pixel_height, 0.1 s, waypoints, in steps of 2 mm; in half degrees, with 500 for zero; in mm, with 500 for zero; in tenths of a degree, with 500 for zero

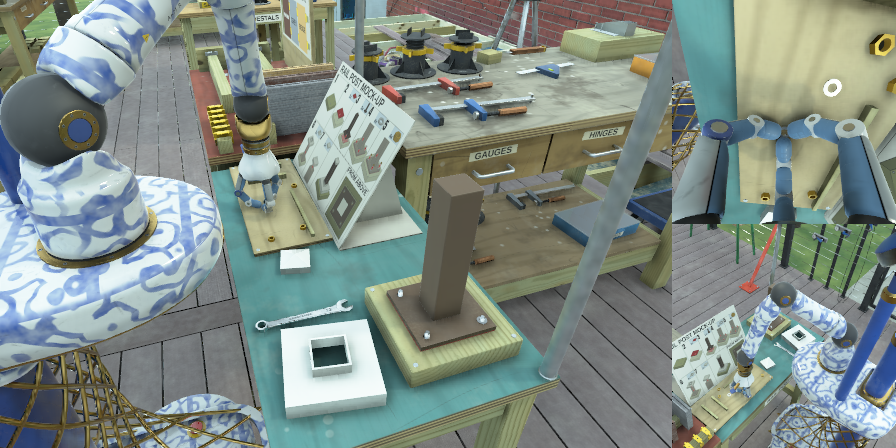R -180 579 901, -1 100 -1, 100 0 -4, 10, tips 0 -12 132, 12 6 133, -11 6 133. Base. Camera 1349, -1 57 82, 100 2 0

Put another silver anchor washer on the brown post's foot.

R263204388500500500490t500504497i495497496m505497496 B500501500
